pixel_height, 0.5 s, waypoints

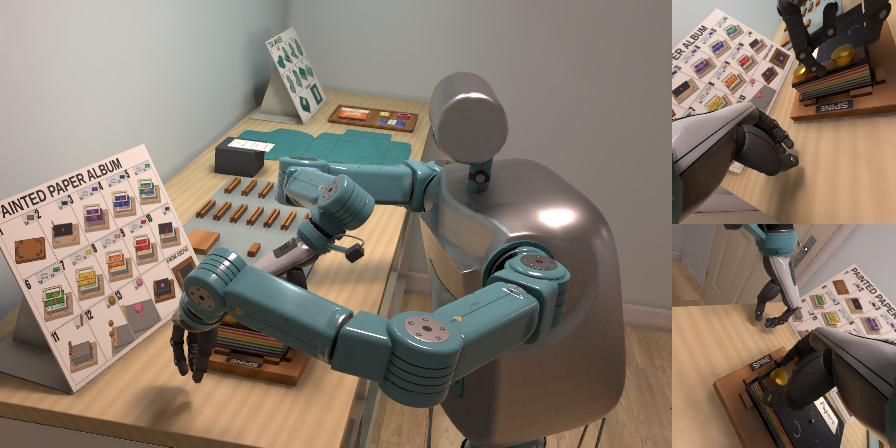R -48 630 1209, -1 100 -2, -98 -1 -20, 31, tips 15 15 124, 16 78 126, 6 44 74. L -155 669 1107, 0 100 0, 51 1 -86, 10, tips 15 -34 125, 21 -59 125, 4 -59 125. Base. Camera 717, 3 35 93, 100 -9 0

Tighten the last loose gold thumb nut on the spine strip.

R271319086500500500475t500511500i500489500m500500500 L193368048500500500501t500501500i500500500m500500500
